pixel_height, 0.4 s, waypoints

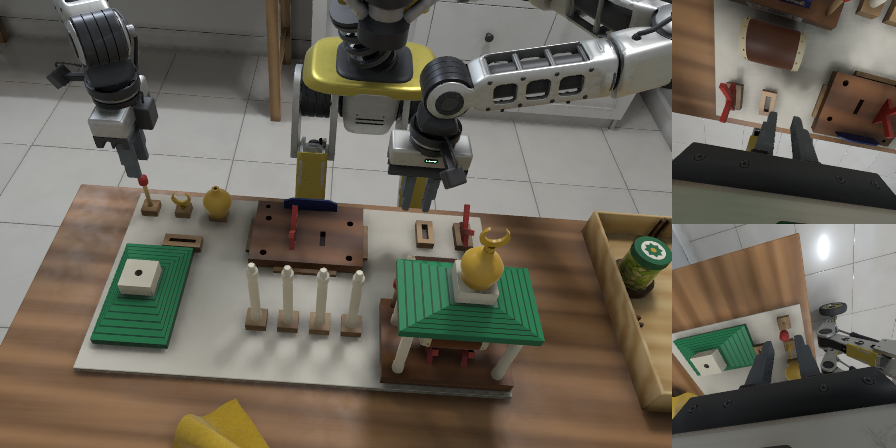R -273 578 607, 0 100 0, 4 0 100, 29. L 161 596 564, -1 100 -1, -100 -1 4, 20. Base. Camera 701, 5 76 65, 100 -6 0

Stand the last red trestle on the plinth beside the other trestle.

R136160123500500500500 L469207088501499499500 B500500500
